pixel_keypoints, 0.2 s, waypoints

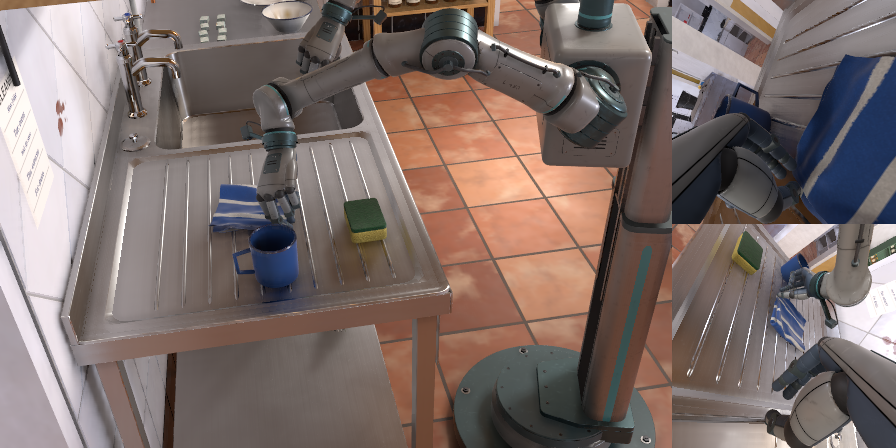R -38 -302 1599, -23 67 70, -35 62 -70, 20, tips 15 30 122, 24 65 123, 6 65 123, -9 31 78, -18 32 70. L -92 -5 1392, 34 81 48, 34 -58 74, 10, tips 15 -35 122, 24 -60 122, 6 -60 123, -8 -31 78, -18 -32 70. Camera 1720, -5 -81 -59

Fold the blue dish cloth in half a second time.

R494219500t500500500i500500500r500500500l501500500 L426418502453491501448503504t500500500i499505499m500500500r500500500l501501500
